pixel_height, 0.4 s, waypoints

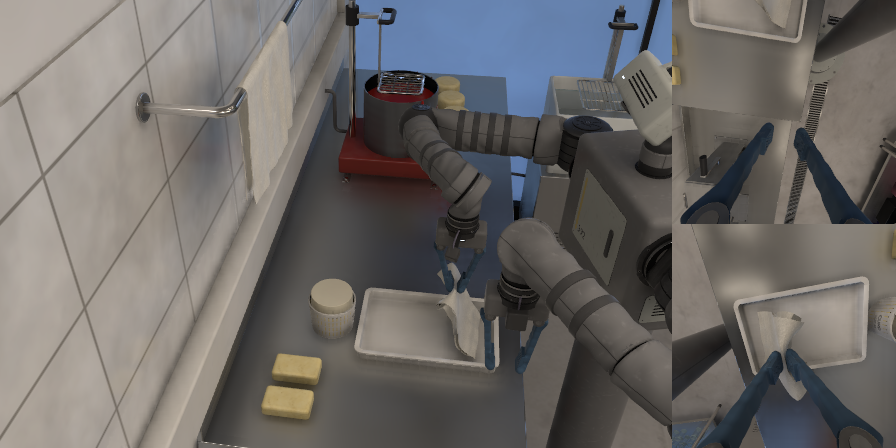R 241 1009 1124, 1 100 0, -99 1 17, 4. L 276 913 822, 0 100 0, 98 0 -19, 33. Camera 1168, -1 60 80, 100 2 0

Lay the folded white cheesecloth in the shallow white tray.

R410312062500500501499 L505359254
